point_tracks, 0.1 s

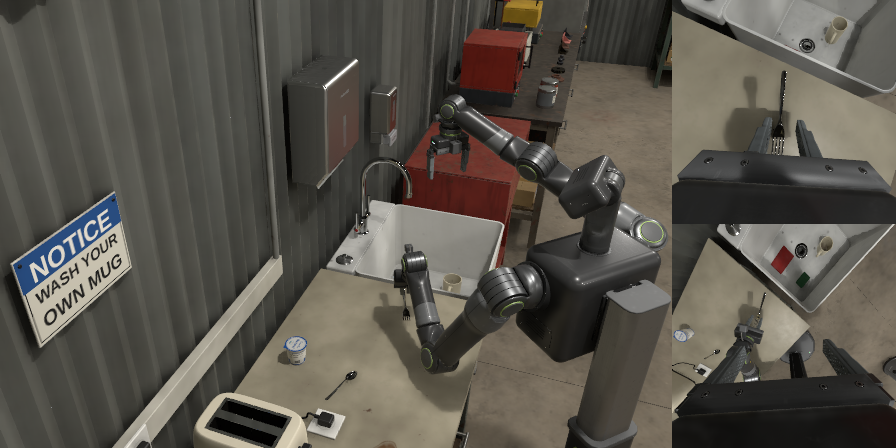R 347 -166 1973, 2 85 52, 92 -22 33, 110. L 243 224 2107, 2 51 86, 100 0 -2, 34. Camera 1386, -1 -85 -52
0: (449.0, 134.5, 1.910)
1: (428.0, 174.1, 1.951)
2: (463.6, 166.0, 1.994)
10: (410.9, 274.5, 2.003)
11: (415.9, 290.2, 2.106)
12: (399.7, 290.1, 2.107)

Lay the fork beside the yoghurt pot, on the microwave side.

0: (448.9, 134.5, 1.910)
1: (428.0, 174.1, 1.951)
2: (463.6, 166.0, 1.994)
10: (410.2, 276.2, 2.013)
11: (415.2, 291.7, 2.116)
12: (399.1, 291.6, 2.117)
